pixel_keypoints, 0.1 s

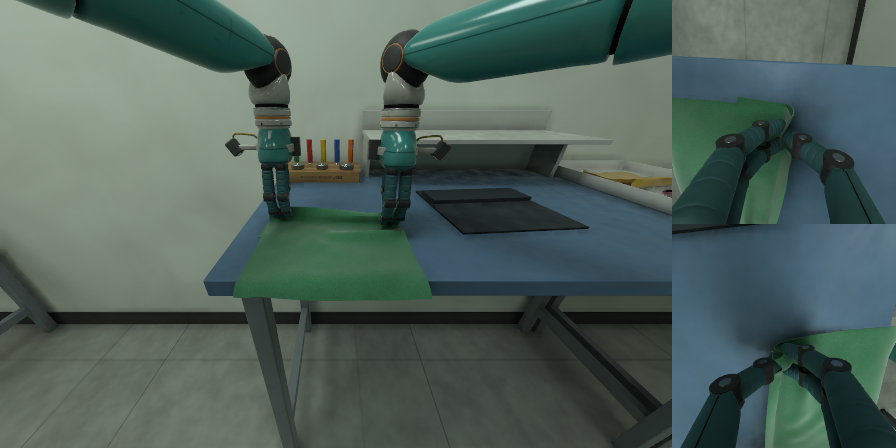R 99 -15 414, 0 91 41, 1 41 -91, 0, tips 0 -8 145, 12 4 147, -12 5 146. L -104 -28 438, 0 91 41, 0 -41 91, 0, tips 0 7 147, 12 -6 147, -12 -5 148. Base. Head 0 29. Camera 1062, 0 -88 -48

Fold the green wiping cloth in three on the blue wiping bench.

R559385500551482506554490493t500492499i500511500m500511500 L439380501447473506444481494t500508497i500491499m500491498 B500500500
